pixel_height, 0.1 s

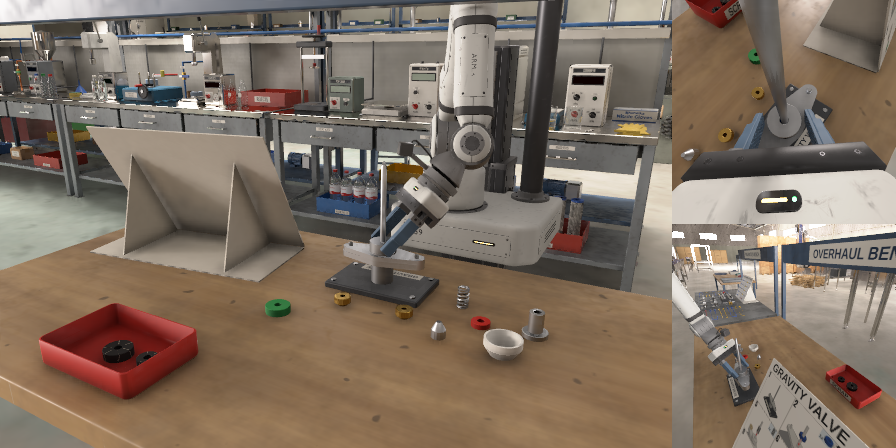R 81 334 910, -68 73 -11, -17 -1 98, 58. Base. Camera 420, 0 31 95, 100 1 0

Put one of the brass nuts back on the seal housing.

R386238090499501499500 B500500500
